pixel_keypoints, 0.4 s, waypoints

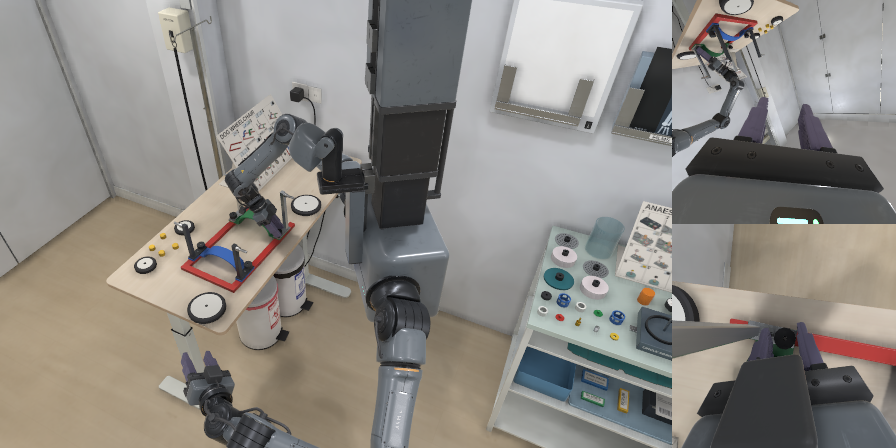R -225 24 1938, 50 70 51, -15 65 -75, 37. L -328 319 1170, -50 -44 75, -81 -8 -59, 44. Base. Camera 2228, -1 -75 -66

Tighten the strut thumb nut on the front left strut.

R424477496442501500442515500 L377753500 B500500500
